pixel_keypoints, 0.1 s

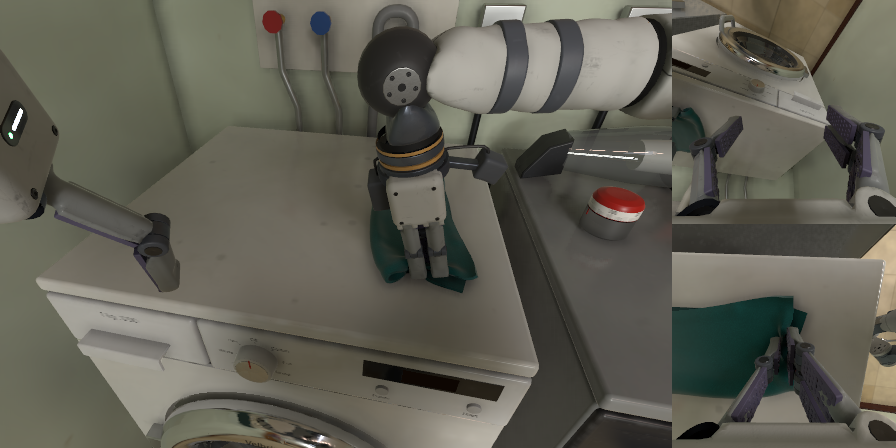R 114 46 435, 27 74 61, -13 66 -74, 7. L -162 38 213, -8 56 82, -97 13 -19, 99. Camera 1167, 0 -81 -59

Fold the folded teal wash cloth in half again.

R578437508589544503591563511 L094366507
